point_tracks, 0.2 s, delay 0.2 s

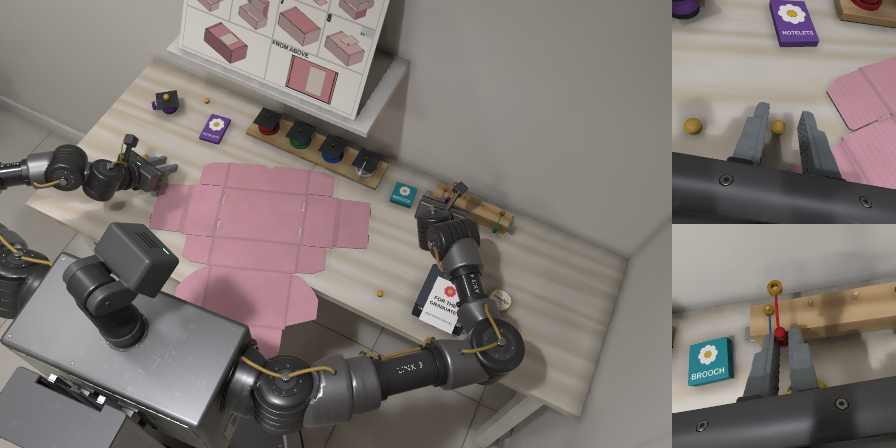R 266 -49 1500, 28 -30 91, 92 35 -17, 11. L -428 -151 1585, 48 -25 84, 79 55 -28, 28. Camera 2138, 3 -49 -87
0: (439.2, 217.1, 1.391)
1: (439.8, 200.3, 1.503)
2: (451.8, 204.7, 1.498)
10: (131.1, 172.2, 1.484)
11: (173.4, 168.3, 1.579)
12: (159.8, 158.5, 1.592)

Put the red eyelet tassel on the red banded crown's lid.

0: (402.9, 203.0, 1.404)
1: (408.3, 188.3, 1.515)
2: (416.0, 191.1, 1.511)
10: (131.0, 172.1, 1.485)
11: (173.4, 168.3, 1.579)
12: (159.8, 158.4, 1.593)
